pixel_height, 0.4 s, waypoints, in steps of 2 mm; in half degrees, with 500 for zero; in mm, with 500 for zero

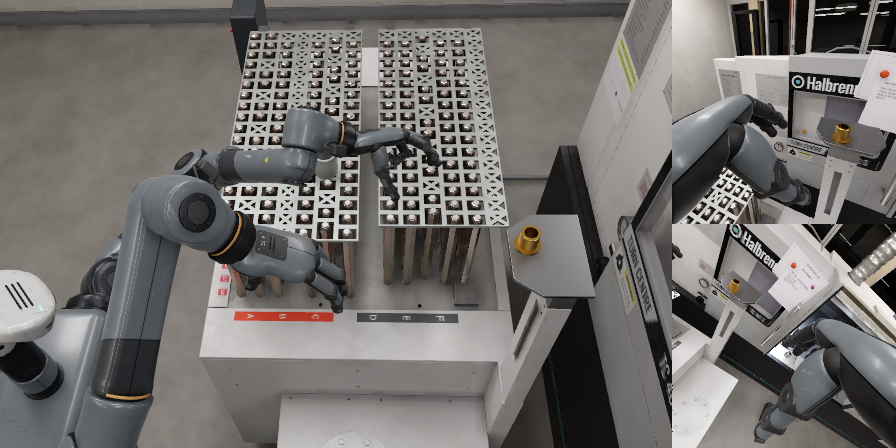R -92 765 448, 0 100 0, 100 0 -4, 96, tips 17 -13 122, 29 106 124, 6 107 125, -18 107 121. L 100 926 763, 55 74 -39, -76 23 -61, 82, tips 17 3 124, 28 -96 125, 6 -95 125, -13 -40 67. Camera 1944, -4 81 58, 100 5 0

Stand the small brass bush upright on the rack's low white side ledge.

R294283589500500500500 L468190511478476496495t500496500i500503501m500502500r500500500
